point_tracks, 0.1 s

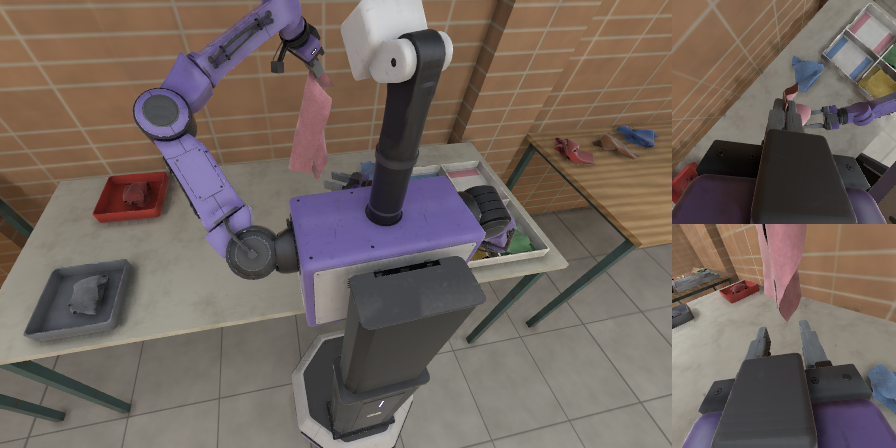R -16 -148 1053, -88 -28 39, 48 -66 58, 44. L -54 -420 846, 30 16 94, 70 64 -33, 6. Base. Camera 1667, 3 -65 -76
0: (362.4, 187.9, 1.006)
1: (325.7, 184.9, 1.035)
2: (334.8, 174.1, 1.072)
10: (297.2, 37.5, 0.733)
11: (318.6, 71.5, 0.842)
12: (312.2, 67.0, 0.850)
base: (0.000, 0.000, 0.000)

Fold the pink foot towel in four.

0: (362.4, 187.9, 1.006)
1: (325.7, 184.9, 1.034)
2: (334.8, 174.1, 1.072)
10: (297.3, 37.5, 0.733)
11: (318.0, 71.2, 0.842)
12: (312.6, 67.4, 0.850)
